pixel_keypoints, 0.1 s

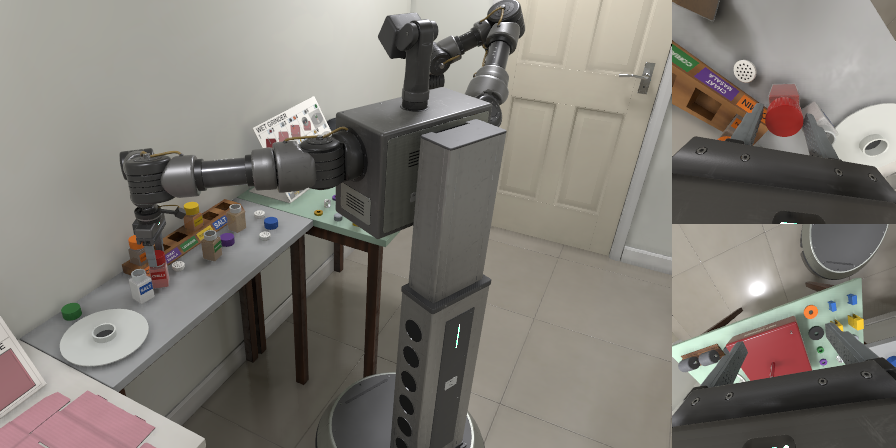R 298 -278 1918, -1 86 51, -59 41 -70, 110. L -510 91 1610, 0 86 51, -4 51 -86, 56. Base. Camera 996, 0 -86 -51

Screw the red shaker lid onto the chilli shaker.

R590325500 L314492500316558500325535500 B500500500
